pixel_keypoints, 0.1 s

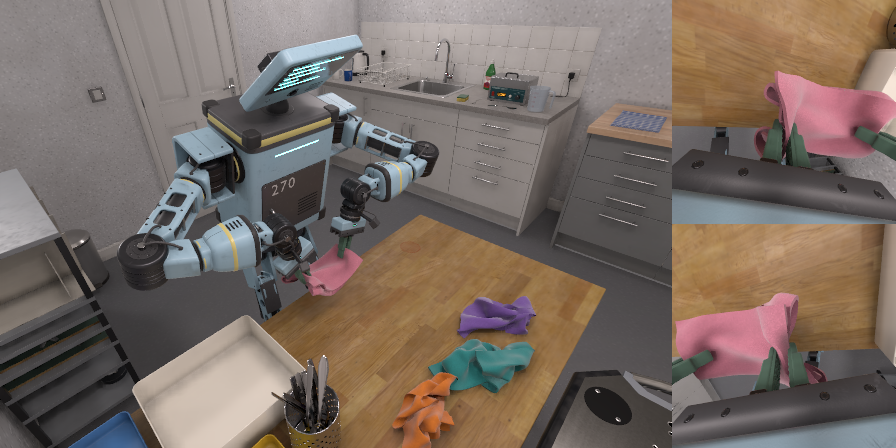R -90 157 1075, 26 67 69, -66 65 -38, 12. L 21 94 1166, -18 93 33, -69 12 -72, 7. Base. Camera 1651, -4 -84 -54

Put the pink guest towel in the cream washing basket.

R455540500471574498466582501 L513490500504542503507541497 B499464499
